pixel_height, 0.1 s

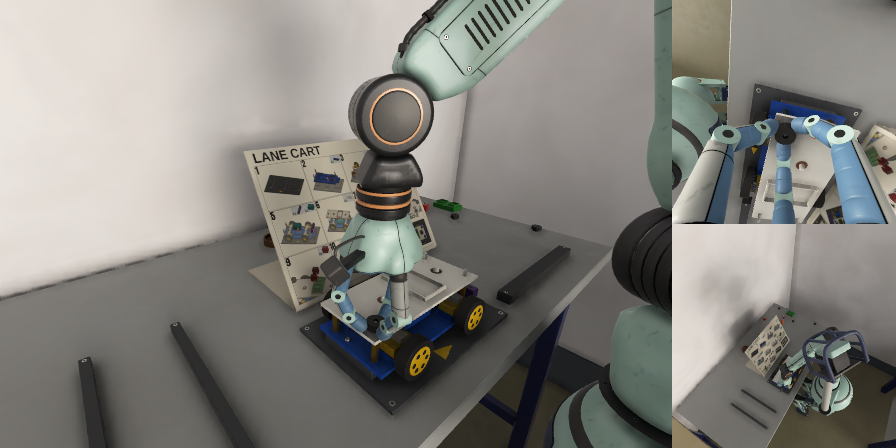R 51 270 346, 0 100 0, -40 0 92, 19, tips 0 -16 146, 16 9 146, -16 9 146. Base. Camera 360, 0 37 93, 100 0 0

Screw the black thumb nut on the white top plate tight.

R375320091500559501485t500511495i485491492m515492492
